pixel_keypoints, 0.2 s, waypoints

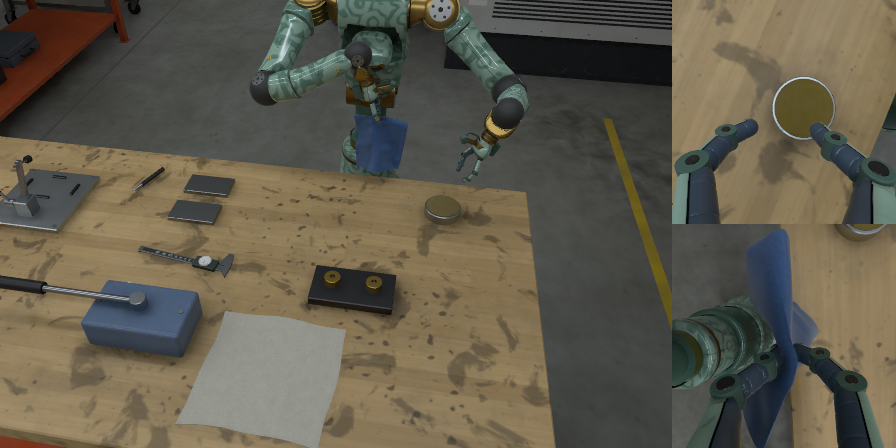R 110 -268 1453, 34 75 57, -18 65 -74, 0, tips 0 -3 97, 0 8 97. L 294 -118 1338, -47 71 52, -18 -65 74, 30, tips 0 21 96, 0 -20 96. Camera 1829, 0 -75 -67

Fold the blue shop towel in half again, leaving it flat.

R534267518548328516547331520t500516490i500477487 L655362500620413502628434498t500500500i500499500
